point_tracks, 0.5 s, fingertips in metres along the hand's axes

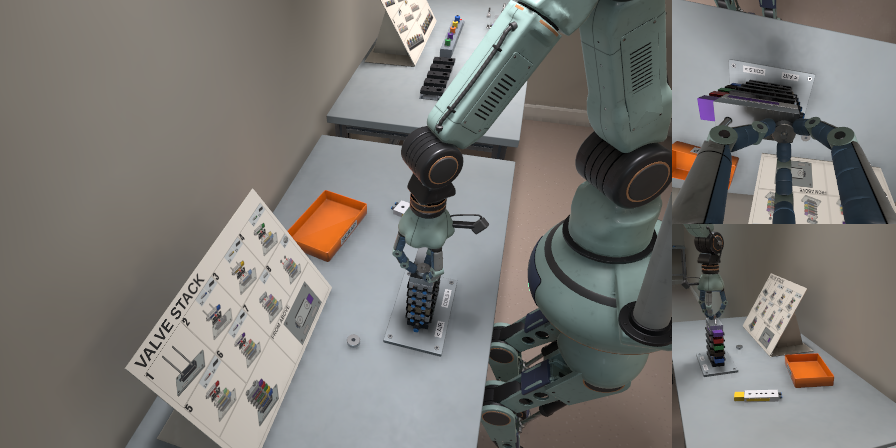R 163 81 932, 7 73 68, -63 56 -53, 21, tips 0 -19 146, 16 10 147, -15 9 146. Base. Camera 887, -6 -73 -68
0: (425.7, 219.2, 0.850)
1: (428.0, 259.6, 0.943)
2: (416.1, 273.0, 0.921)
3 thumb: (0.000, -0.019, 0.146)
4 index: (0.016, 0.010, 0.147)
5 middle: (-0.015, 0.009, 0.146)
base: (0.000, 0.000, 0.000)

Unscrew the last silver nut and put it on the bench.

0: (426.4, 219.1, 0.849)
1: (418.5, 261.5, 0.940)
2: (426.9, 270.6, 0.922)
3 thumb: (0.000, -0.006, 0.140)
4 index: (0.001, -0.005, 0.136)
5 middle: (0.002, 0.003, 0.138)
